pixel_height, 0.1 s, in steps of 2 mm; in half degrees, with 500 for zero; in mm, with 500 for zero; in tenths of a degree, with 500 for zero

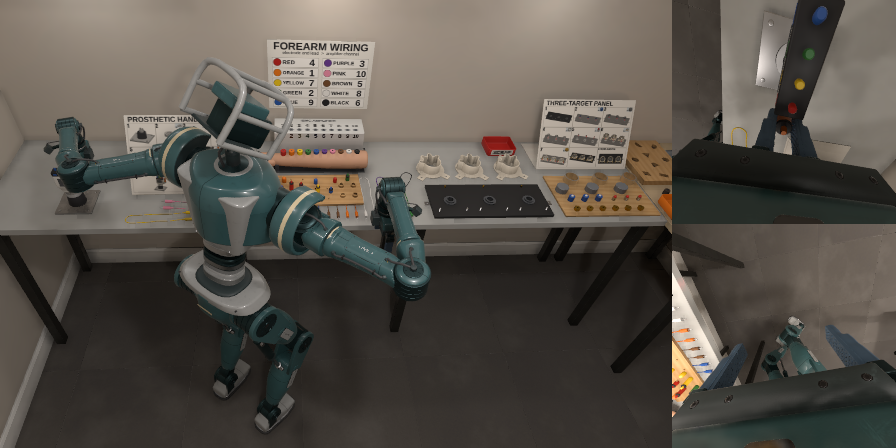R 212 1098 1043, 0 100 0, 15 0 -99, 110. L -825 1189 1382, 0 100 0, -8 0 100, 19. Base. Camera 2120, 4 71 71, 100 -6 0

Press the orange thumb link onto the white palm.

R381238511 L086174466500500500481 B500500500
